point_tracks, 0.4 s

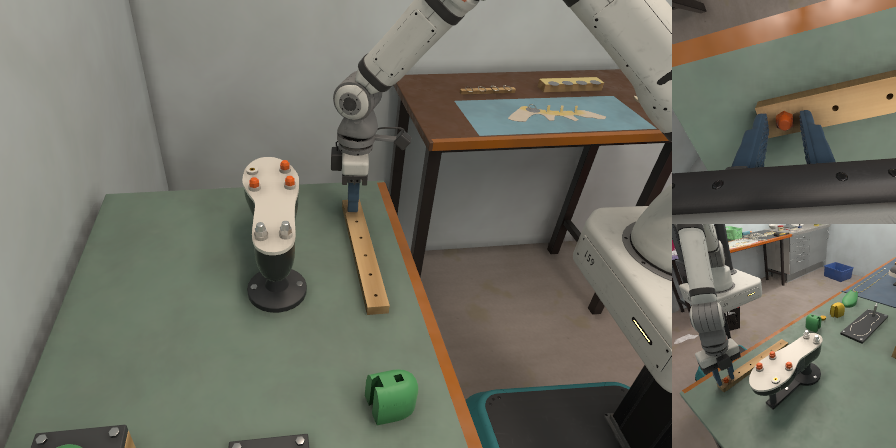R 34 -48 1028, -2 78 62, -3 62 -78, 30. Camera 1404, 2 -79 -61
0: (354.5, 146.8, 0.954)
1: (352.0, 192.1, 1.048)
2: (352.0, 206.6, 1.009)

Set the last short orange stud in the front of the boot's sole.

0: (354.2, 146.8, 0.954)
1: (351.7, 196.4, 1.036)
2: (351.6, 202.2, 1.021)
